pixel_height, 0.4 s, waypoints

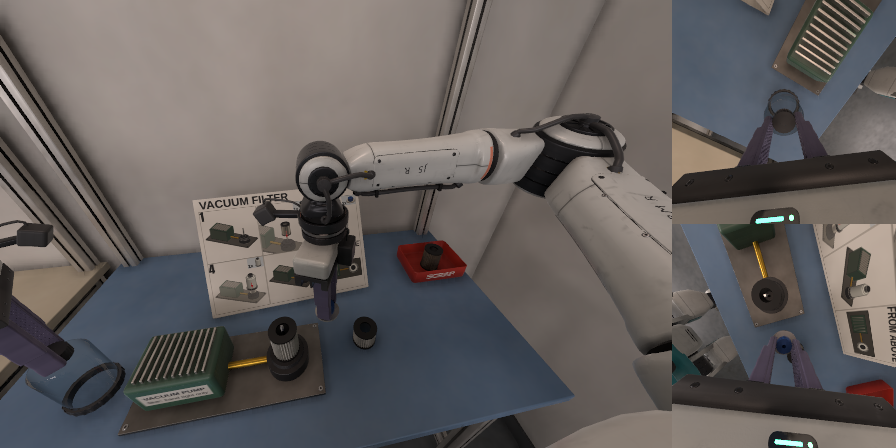R -16 358 264, 1 100 0, 25 0 97, 26. L -451 366 179, 0 100 0, 74 0 -67, 39. Base. Camera 521, 0 56 83, 100 0 0

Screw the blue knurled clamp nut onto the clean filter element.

R285312165500469501474 L049353155500500500461
